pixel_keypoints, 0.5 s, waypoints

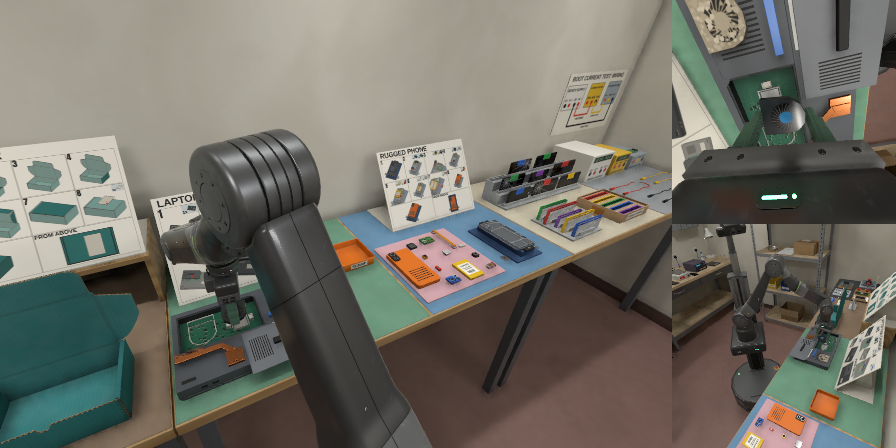R -245 203 768, 0 86 52, 32 49 -81, 61. Base. Camera 659, 0 -85 -52

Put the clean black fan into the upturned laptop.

R352581499361623492366653506 B500500500
